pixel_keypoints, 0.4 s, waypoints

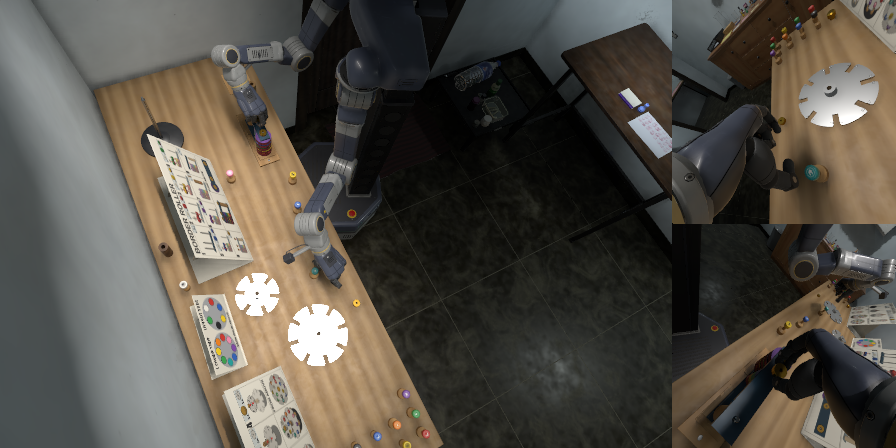R -273 -366 1433, -13 35 93, 68 71 -17, 16, tips 15 30 125, 24 62 126, 6 61 125, -10 43 56, -22 42 51. L -32 163 1315, -12 35 93, -68 -71 17, 28, tips 16 -17 107, 16 -77 108, 6 -43 74, -10 -40 66, -21 -39 59. Base. Camera 1393, 13 -35 -93

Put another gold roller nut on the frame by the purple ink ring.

R419312505419340504423347506t503514496i498489496m500496498r500500500l501499500 L493560500485568499493581501t500500500i500500499m500500500r500500500l500501500 B500500500
